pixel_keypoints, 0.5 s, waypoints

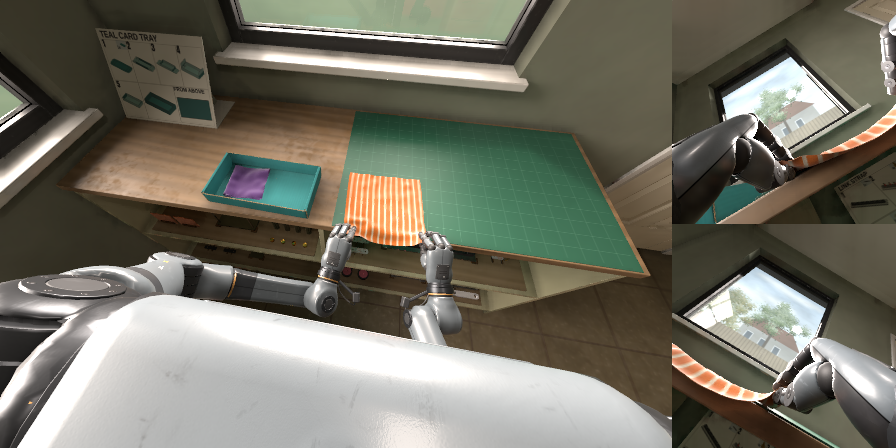R 257 39 657, -2 -61 79, 6 -79 -61, 0, tips 17 38 125, 24 50 125, 6 49 125, -13 48 121. L 46 20 684, 32 -57 76, -7 78 62, 0, tips 17 -38 124, 24 -51 125, 6 -48 125, -13 -48 121. Base. Head 10 60. Camera 1421, 0 -50 -87

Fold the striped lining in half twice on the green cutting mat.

R602562494585520496587512497t502515495i499491497m500496498r500500500 L502545489513509491514501491t501485495i499509496m500504498r500500500 B500500500 E499500
